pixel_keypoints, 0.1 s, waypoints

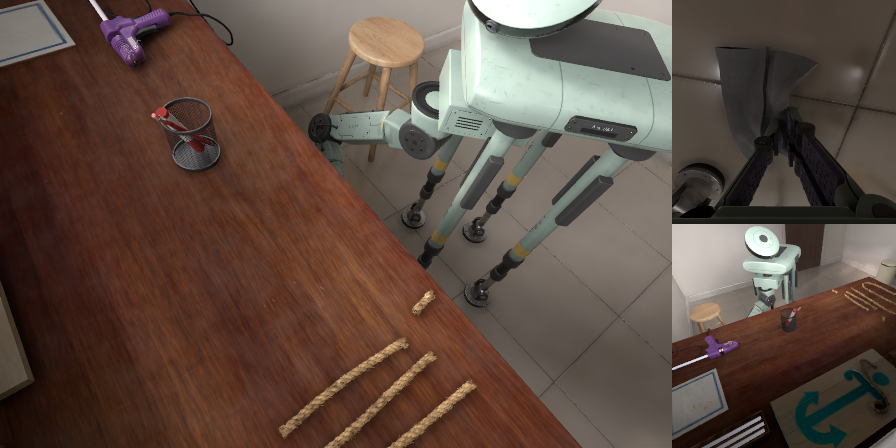R 31 168 1365, -10 53 84, -71 -63 31, 6. Camera 1312, 10 -53 -84

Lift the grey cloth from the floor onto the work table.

R514546488511573490508568488
